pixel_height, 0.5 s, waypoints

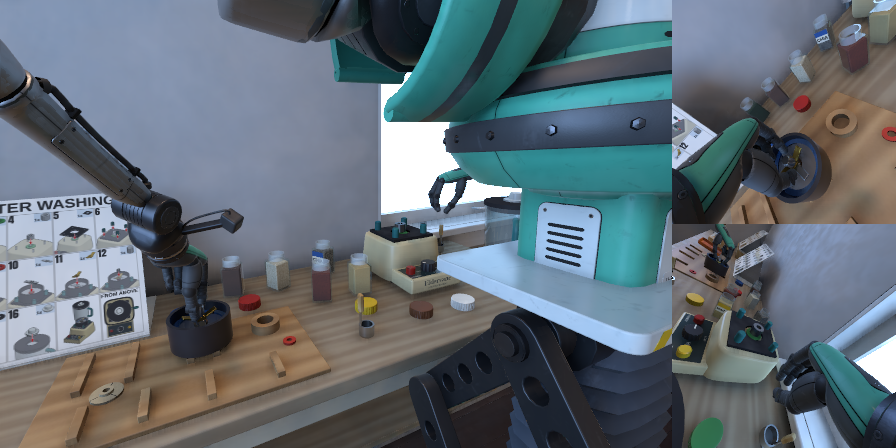R 305 193 942, -26 96 2, -96 -26 6, 10, tips 15 35 124, 21 59 125, 4 60 125, -12 60 122, -27 62 109. L -249 270 521, 0 100 -1, 16 -1 -99, 14, tips 15 -26 124, 15 -67 125, 6 -44 74, -10 -41 66, -21 -39 59. Base. Camera 343, -1 24 97, 100 3 0

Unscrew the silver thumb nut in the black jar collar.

R442207150500500500501t500500500i500500500m500500500r500500500l500500500 L196306075500566500501t500500500i500501500m500500500r500500499l500500499 B500500500
